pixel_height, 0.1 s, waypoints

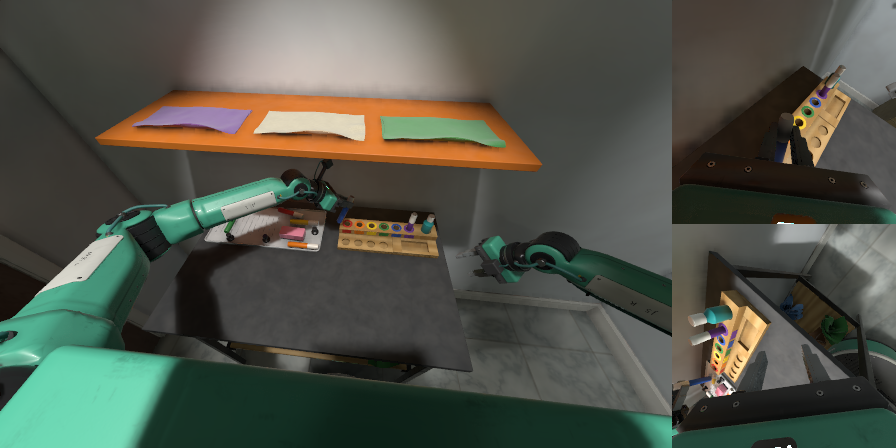R 385 574 344, -31 87 38, 55 50 -68, 50. L 39 526 556, 73 61 30, 42 -7 -90, 19. Base. Head 6 49. Camera 668, 0 75 66, 100 0 0

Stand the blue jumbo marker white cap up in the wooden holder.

R466263094 L365203145509521478493 B500499500 E498498
